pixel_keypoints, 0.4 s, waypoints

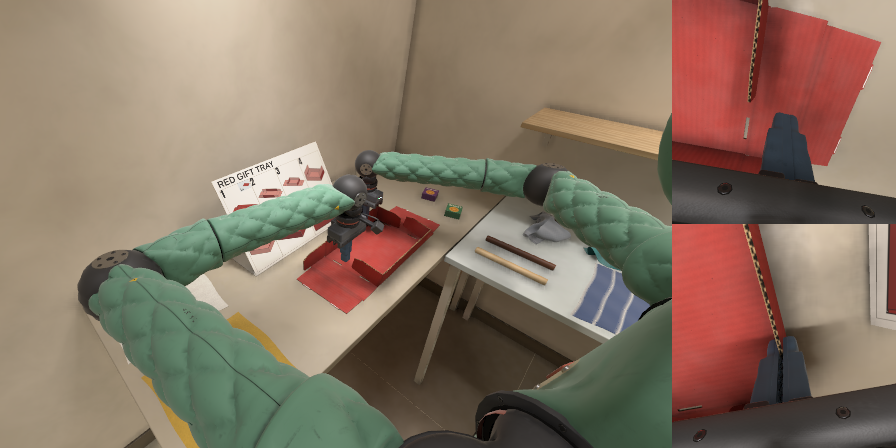R 97 -20 1157, -3 82 58, -76 -39 52, 2. L 27 92 925, -3 82 58, -65 42 -63, 0. Base. Camera 701, 3 -82 -58

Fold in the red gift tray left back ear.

R529447501528492503525490498 L489482530484536525491529531 B500500500
